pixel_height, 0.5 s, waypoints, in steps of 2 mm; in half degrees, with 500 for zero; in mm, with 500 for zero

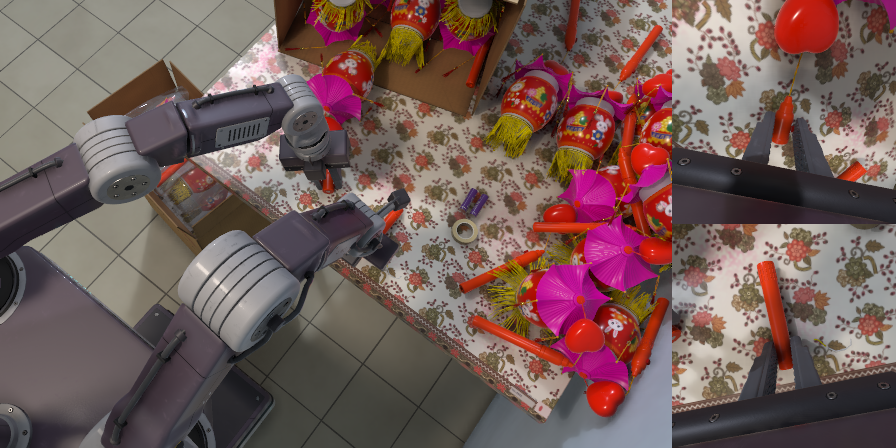R 88 977 323, 16 97 20, 80 -1 -61, 18. L 18 975 449, 21 98 0, 98 -21 -2, 24. Camera 1742, 3 94 35, 100 -3 0

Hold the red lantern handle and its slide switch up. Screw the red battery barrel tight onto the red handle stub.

R360239400499474494493 L325171395500492502490
